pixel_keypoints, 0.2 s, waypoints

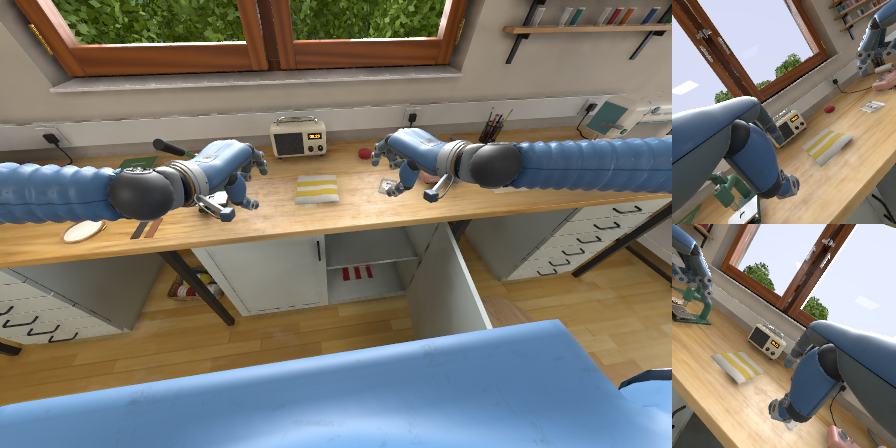R 149 -150 692, -24 28 93, -41 -90 16, 52, tips 26 22 198, 26 128 200, 11 70 119, -19 65 106. L -230 -111 657, 11 25 96, -18 96 -22, 52, tips 26 -21 198, 27 -128 200, 11 -70 120, -18 -65 107. Head -8 46. Camera 1414, 0 -69 -72

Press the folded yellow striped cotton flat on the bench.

done
